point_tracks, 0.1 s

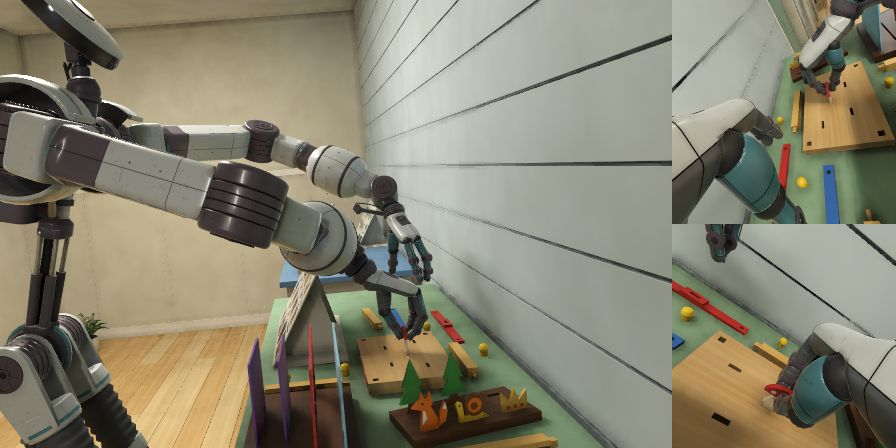R 163 255 1271, 17 98 11, 98 -18 3, 0, tips 22 47 152, 29 67 154, 6 67 154. L 200 135 1513, 9 99 11, -47 -6 88, 119, tips 21 14 152, 30 -130 154, 6 -130 154. Base. Camera 1252, -9 -99 -11
0: (395.5, 281.4, 1.257)
1: (399.4, 330.9, 1.271)
2: (407.7, 329.4, 1.271)
3: (0.022, 0.047, 0.152)
4: (0.029, 0.067, 0.154)
5: (0.006, 0.067, 0.154)
10: (402.5, 228.9, 1.500)
11: (391.8, 267.6, 1.575)
12: (420.5, 274.3, 1.452)
13: (0.021, 0.014, 0.152)
14: (0.030, -0.130, 0.154)
15: (0.006, -0.130, 0.154)
base: (0.000, 0.000, 0.000)

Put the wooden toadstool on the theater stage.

0: (395.2, 281.8, 1.257)
1: (399.1, 331.4, 1.271)
2: (407.3, 329.8, 1.271)
3: (0.024, 0.067, 0.145)
4: (0.029, 0.053, 0.148)
5: (0.007, 0.060, 0.150)
10: (402.5, 229.0, 1.500)
11: (391.8, 267.7, 1.575)
12: (420.5, 274.4, 1.452)
13: (0.021, 0.013, 0.152)
